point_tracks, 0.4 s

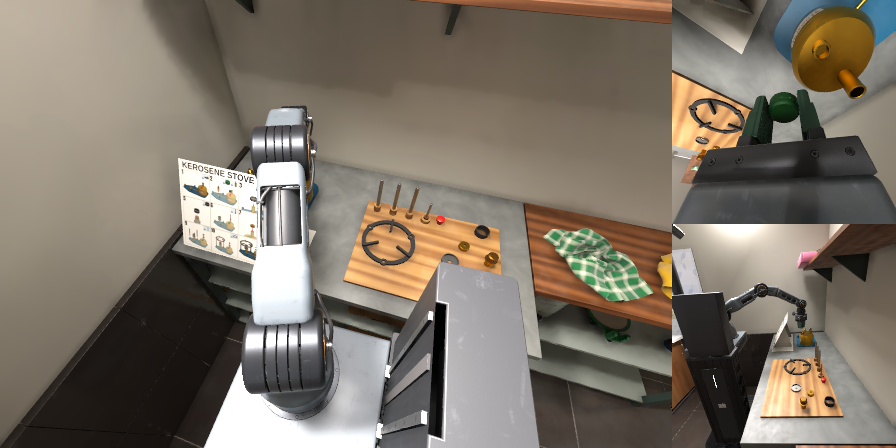R -113 -171 934, 0 62 79, -51 -67 53, 33. Base. Head -75 52. Camera 835, 0 -61 -79
0: (296.5, 139.4, 0.840)
1: (304.2, 175.3, 0.920)
2: (296.9, 166.0, 0.948)
base: (0.000, 0.000, 0.000)
head: (-1.308, 0.909)

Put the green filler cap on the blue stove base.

0: (291.9, 140.0, 0.854)
1: (301.3, 173.9, 0.939)
2: (291.4, 167.1, 0.959)
head: (-1.306, 0.909)
